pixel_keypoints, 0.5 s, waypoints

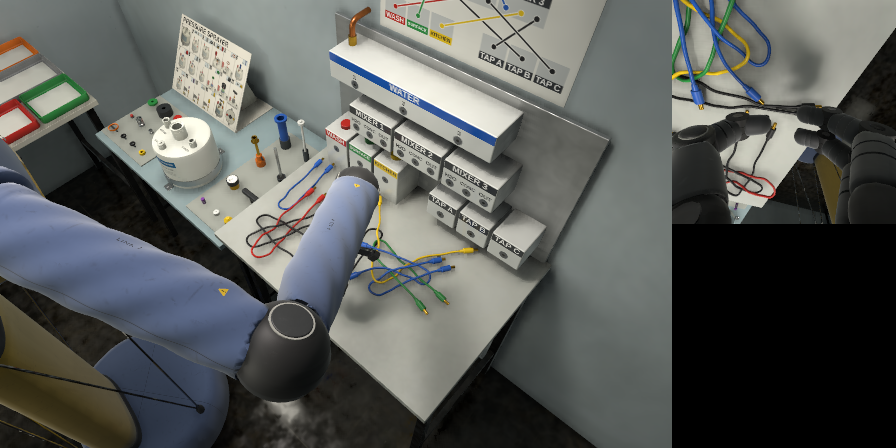R 16 134 1231, -1 58 82, -38 75 -54, 28, tips 0 -27 159, 15 24 160, -15 24 160. Base. Camera 1961, -6 -60 -80

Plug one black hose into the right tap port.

R502533506510562502497573514t500501500i500500500m500500500
